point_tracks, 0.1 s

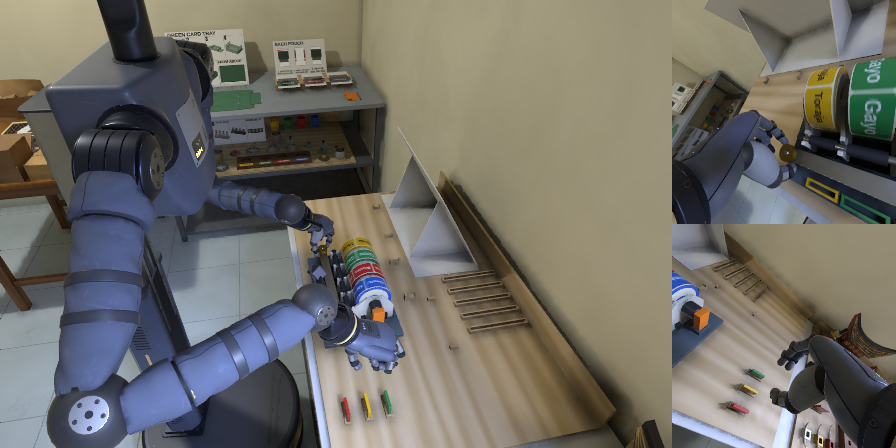R 67 259 807, 1 79 62, 98 -12 14, 36, tips 15 21 124, 23 72 125, 6 73 125, -10 40 66, -22 39 60. L -39 68 1227, 0 78 62, -57 51 -64, 17, tips 13 -24 124, 17 -69 125, 6 -43 70, -10 -41 63, -22 -40 56. Base. Camera 891, -1 -79 -62
0: (373.9, 319.8, 0.732)
1: (356.1, 363.4, 0.803)
2: (385.2, 358.5, 0.811)
3: (0.015, 0.021, 0.124)
4: (0.023, 0.072, 0.125)
5: (0.006, 0.073, 0.125)
6: (-0.010, 0.040, 0.066)
7: (-0.022, 0.039, 0.060)
10: (320.2, 213.4, 1.153)
11: (317.4, 250.5, 1.215)
12: (325.1, 243.3, 1.239)
13: (0.013, -0.024, 0.124)
14: (0.017, -0.069, 0.125)
15: (0.006, -0.043, 0.070)
16: (-0.010, -0.041, 0.063)
17: (-0.022, -0.040, 0.056)
base: (0.000, 0.000, 0.000)

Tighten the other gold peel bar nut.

0: (373.9, 319.7, 0.732)
1: (356.1, 363.4, 0.803)
2: (385.2, 358.5, 0.811)
5: (0.007, 0.073, 0.125)
7: (-0.021, 0.039, 0.060)
10: (320.2, 213.4, 1.153)
11: (319.2, 248.8, 1.221)
12: (323.3, 244.9, 1.234)
13: (0.015, -0.035, 0.122)
14: (0.016, -0.058, 0.123)
16: (-0.010, -0.041, 0.062)
17: (-0.021, -0.040, 0.056)
